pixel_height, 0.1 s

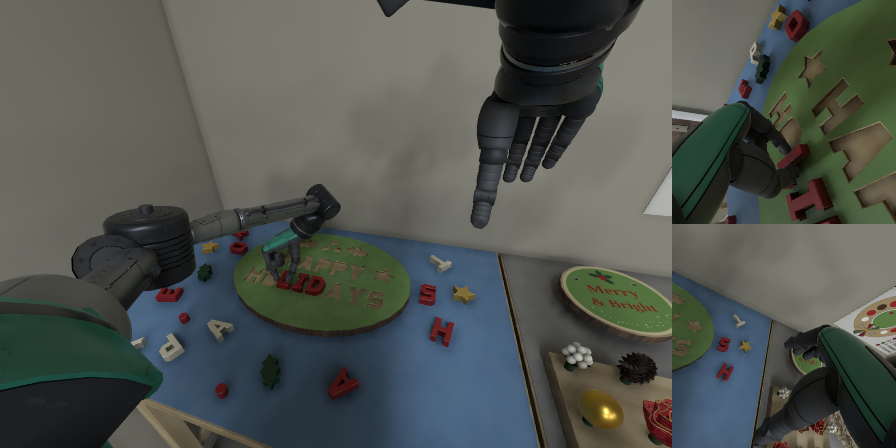R 157 142 271, 0 100 0, 55 0 84, 96, tips 15 -12 123, 21 106 124, 4 106 125, -13 107 122, -28 104 102. L -154 487 519, -8 93 -35, 97 -1 -26, 7, tips 15 -31 124, 15 -61 125, 7 -45 63, -10 -43 56, -22 -42 50. Base. Head 33 29. Camera 522, -2 55 84, 100 4 0

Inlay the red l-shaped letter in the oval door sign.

R491189381 L281275036500500500501t500500500i500499500m500500501r500501501l501500500 B500500500
